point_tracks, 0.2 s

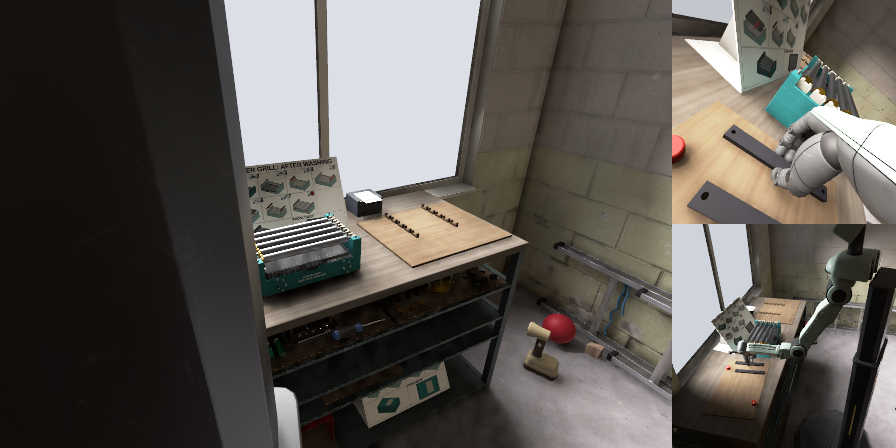R -353 163 1044, 0 89 45, 86 -23 45, 19, tips 20 38 148, 30 76 150, 8 77 149, -14 51 67. Base. Camera 633, -1 -90 -44
0: (208.7, 243.0, 0.990)
1: (208.6, 280.2, 1.035)
2: (222.1, 276.2, 1.053)
3: (0.020, 0.038, 0.148)
4: (0.030, 0.076, 0.150)
5: (0.008, 0.077, 0.149)
6: (-0.014, 0.051, 0.067)
base: (0.000, 0.000, 0.000)

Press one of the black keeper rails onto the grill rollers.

0: (208.5, 242.1, 0.989)
1: (211.0, 278.9, 1.037)
2: (219.5, 276.3, 1.048)
3: (0.021, 0.049, 0.145)
4: (0.029, 0.070, 0.148)
5: (0.008, 0.073, 0.147)
6: (-0.014, 0.051, 0.068)
